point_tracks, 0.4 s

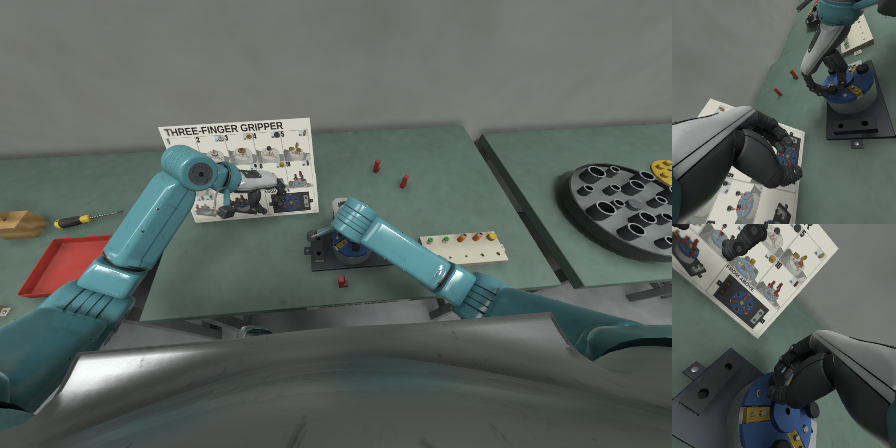R 13 7 643, 0 53 85, -6 -85 52, 20, tips 16 29 125, 24 64 125, 6 64 125. L -173 -50 596, 0 53 85, -71 60 -37, 30, tips 15 -24 124, 24 -70 125, 6 -69 125. Base. Camera 650, 0 -53 -85
0: (340.3, 199.7, 0.541)
1: (339.9, 231.4, 0.632)
2: (338.9, 219.5, 0.653)
3: (0.016, 0.029, 0.125)
4: (0.024, 0.064, 0.125)
5: (0.006, 0.064, 0.125)
10: (256.5, 171.5, 0.494)
11: (262.3, 209.5, 0.586)
12: (277.7, 198.8, 0.605)
13: (0.015, -0.024, 0.124)
14: (0.024, -0.070, 0.125)
15: (0.006, -0.069, 0.125)
base: (0.000, 0.000, 0.000)

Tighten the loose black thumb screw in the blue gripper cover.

0: (339.5, 199.8, 0.541)
1: (340.4, 232.0, 0.632)
2: (337.3, 219.1, 0.655)
3: (0.016, 0.027, 0.124)
4: (0.023, 0.067, 0.125)
5: (0.006, 0.066, 0.124)
10: (256.4, 171.5, 0.493)
11: (262.1, 209.6, 0.586)
12: (277.6, 198.8, 0.605)
15: (0.006, -0.070, 0.125)
